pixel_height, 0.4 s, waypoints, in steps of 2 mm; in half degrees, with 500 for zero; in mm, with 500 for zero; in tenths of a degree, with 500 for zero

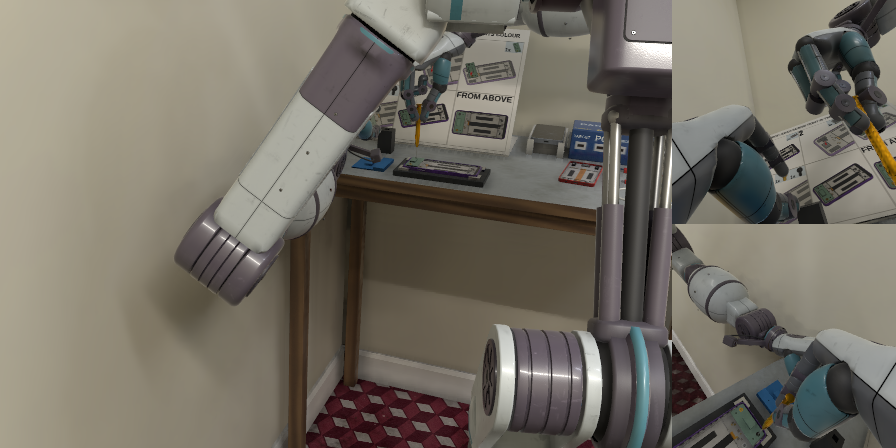R 182 316 1443, -6 99 -9, -99 -7 -13, 0, tips 22 50 152, 25 67 154, 9 56 79. L 96 349 1528, 44 36 82, 4 91 -42, 12, tips 22 -35 154, 23 -82 155, 9 -54 92. Base. Camera 1254, 1 37 93, 100 -3 0

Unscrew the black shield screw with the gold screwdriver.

R418113468500495500500t503517494i502485494m500500501 L374117452500500500501t500500500i500500500m500500500 B500500500
